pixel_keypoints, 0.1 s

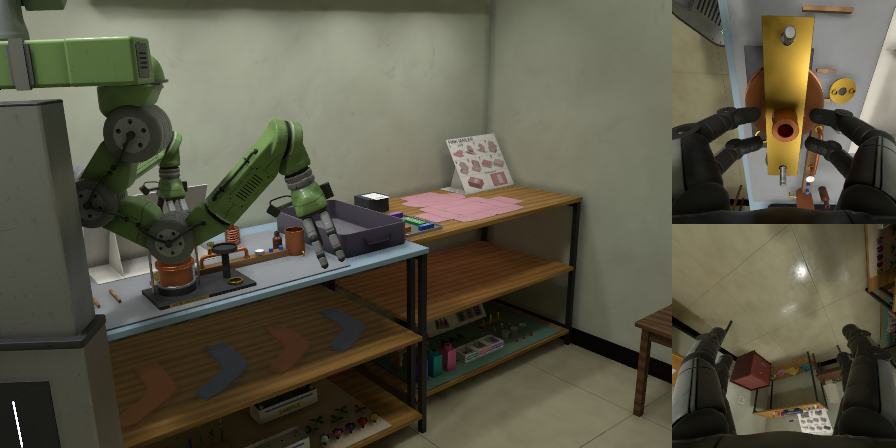R -14 52 1281, 37 89 27, -9 -26 96, 126, tips 18 -74 147, 18 74 147, -18 74 147, -18 -74 147. L -484 9 1780, 1 97 25, -57 -20 80, 48, tips 18 33 131, 18 -31 131, -18 -31 131, -18 32 132. Base. Camera 1454, -4 -96 -26

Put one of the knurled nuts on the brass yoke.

R471460500495550500490520500t500500500i500500500m500500500r500500500 L335435498333491500342499496t500501501i500498501m500498501r500502501
